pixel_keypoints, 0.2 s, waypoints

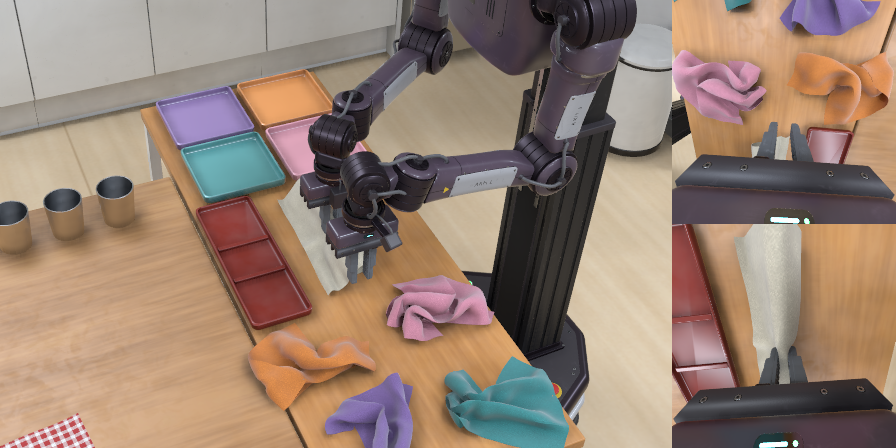R -9 1 1923, -3 74 67, 92 -24 30, 12. L 41 83 1730, -2 74 67, -91 26 -32, 18. Base. Camera 1339, 3 -74 -67

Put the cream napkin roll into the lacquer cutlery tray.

R484411489478488490490483489 L525494500513577500533566500 B501501500
